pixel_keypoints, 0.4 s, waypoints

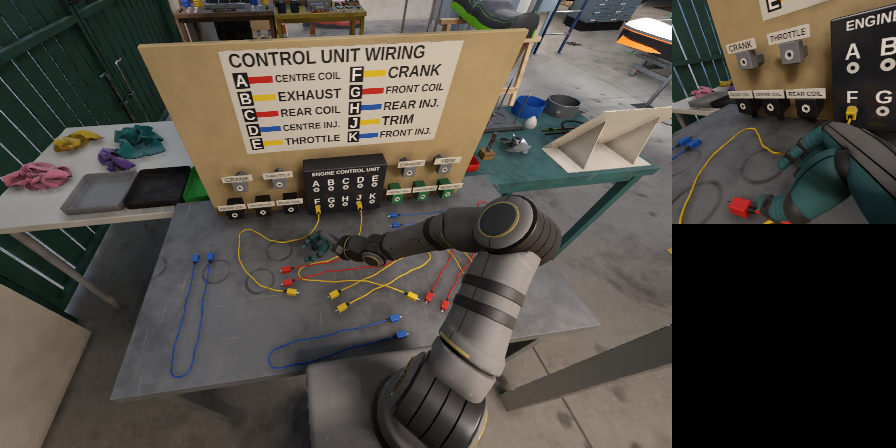R -85 80 773, -79 53 30, -25 -73 63, 19, tips 12 17 104, 13 61 105, 6 37 62. Base. Head -8 49. Camera 706, 0 -66 -75

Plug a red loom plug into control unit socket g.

R499519527469560523465541529t500500500i500500500m500500500 B500499500
